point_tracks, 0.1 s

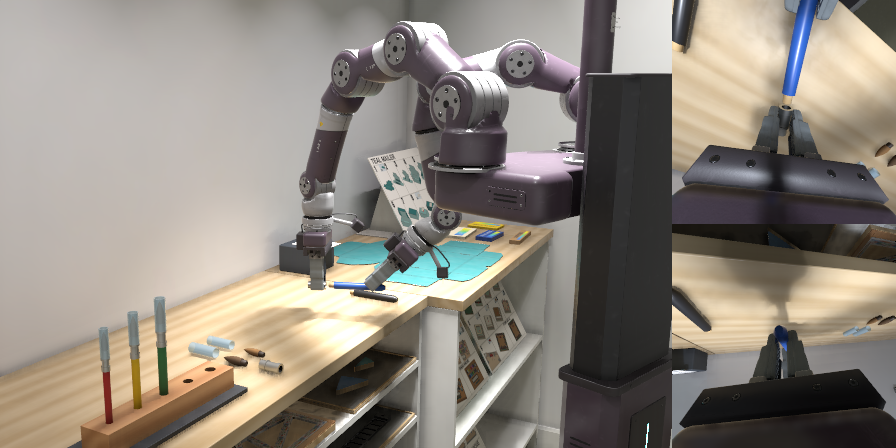R 81 128 1622, -70 67 26, -16 20 -97, 14. L -40 132 1641, 0 98 20, -16 20 -97, 18. Base. Camera 1396, 0 -98 -20
0: (410.8, 245.1, 1.592)
1: (372.5, 278.9, 1.639)
2: (370.7, 283.2, 1.606)
10: (316.8, 229.5, 1.617)
11: (315.7, 284.3, 1.622)
12: (318.8, 279.6, 1.660)
base: (0.000, 0.000, 0.000)

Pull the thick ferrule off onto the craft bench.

0: (410.7, 245.2, 1.592)
1: (372.0, 279.8, 1.632)
2: (371.0, 282.4, 1.612)
10: (314.1, 229.4, 1.618)
11: (313.1, 283.9, 1.626)
12: (315.9, 279.7, 1.659)
